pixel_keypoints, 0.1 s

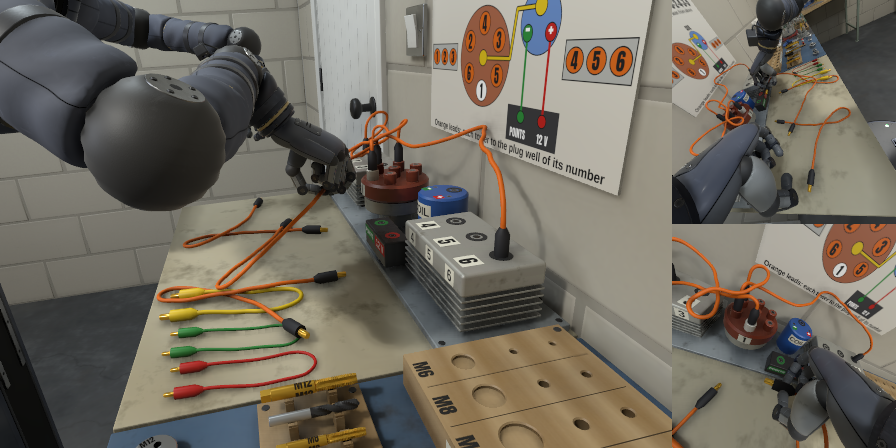R -17 -40 699, 7 87 48, 100 -5 -5, 2, tips 18 35 106, 18 58 108, 7 45 62, -10 43 56, -22 42 51. L -174 -175 949, -9 96 28, -54 -28 79, 15, tips 17 -26 107, 17 -68 108, 7 -43 74, -10 -40 66, -22 -39 60. Base. Camera 321, -6 -93 -37

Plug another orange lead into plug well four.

R488336482488457463499456468t503521486i506479485m500500500r500499500l500500500 L419287500413374503421377497t500500500i500500500m500500499r500500500l500500500 B500500500
